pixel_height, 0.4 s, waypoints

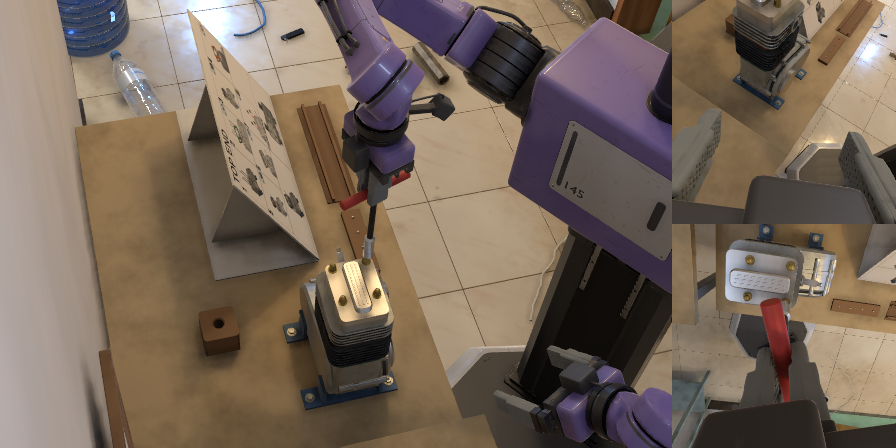R 101 1121 891, 0 100 0, -56 0 83, 13. L 313 1227 664, -53 59 61, 75 0 66, 94. Base. Camera 1592, 4 80 60, 100 -5 0

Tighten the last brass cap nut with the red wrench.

R371190467500479500496 L530379364 B500500500
